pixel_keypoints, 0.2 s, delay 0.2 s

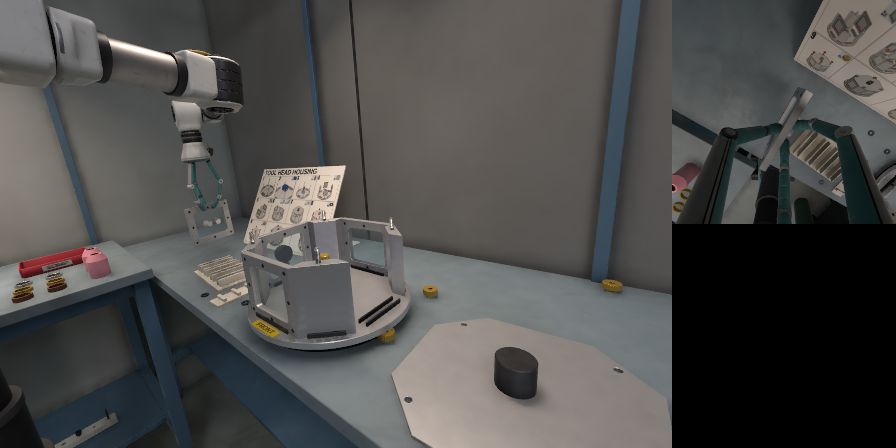R -427 -60 1014, 11 96 26, 75 9 -65, 18, tips 0 -9 201, 16 10 200, -15 10 201. Base. Camera 328, -10 -96 -25

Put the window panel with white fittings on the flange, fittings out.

R378391388383452387389453393t500522492i497483496m504483496 B500500500
